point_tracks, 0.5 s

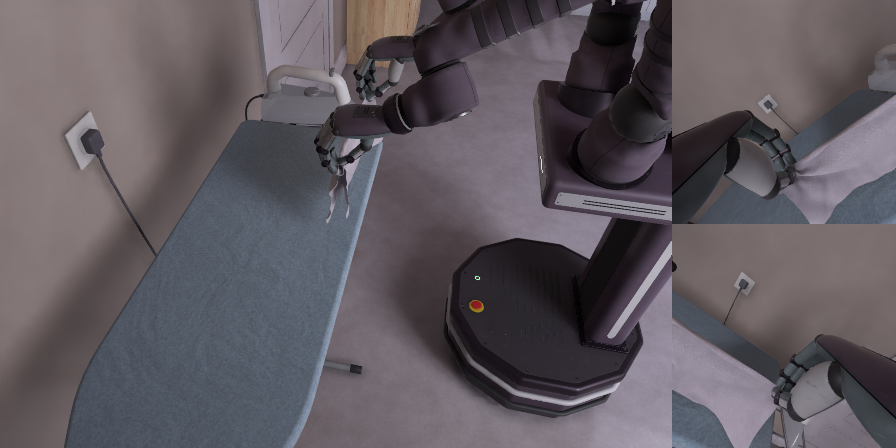R 73 -277 1084, -32 60 73, -91 -42 -6, 0, tips 18 42 138, 18 53 142, 5 44 139, -12 42 136, -27 45 121. L 5 -118 927, -32 60 73, 91 41 6, 0, tips 15 -38 138, 21 -51 141, 5 -48 140, -13 -45 136, -28 -47 121. Camera 1622, -1 -71 -71
0: (391.2, 46.6, 0.996)
1: (372.9, 96.3, 1.085)
2: (364.5, 92.3, 1.084)
3: (0.018, 0.042, 0.138)
4: (0.018, 0.053, 0.142)
5: (0.005, 0.044, 0.139)
6: (-0.012, 0.042, 0.136)
7: (-0.027, 0.045, 0.121)
10: (361.3, 109.1, 0.839)
11: (342.8, 161.3, 0.928)
12: (333.0, 156.8, 0.927)
13: (0.015, -0.038, 0.138)
14: (0.021, -0.051, 0.141)
15: (0.005, -0.048, 0.140)
16: (-0.013, -0.045, 0.136)
17: (-0.028, -0.047, 0.121)

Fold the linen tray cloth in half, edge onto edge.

0: (398.6, 48.3, 0.994)
1: (382.4, 99.0, 1.083)
2: (373.8, 95.3, 1.082)
3: (0.019, 0.069, 0.124)
4: (0.018, 0.030, 0.131)
5: (0.004, 0.038, 0.135)
6: (-0.012, 0.043, 0.136)
7: (-0.027, 0.046, 0.121)
10: (370.3, 111.0, 0.837)
11: (354.1, 164.4, 0.925)
12: (344.0, 160.2, 0.925)
13: (0.017, -0.052, 0.133)
14: (0.020, -0.040, 0.136)
15: (0.005, -0.045, 0.138)
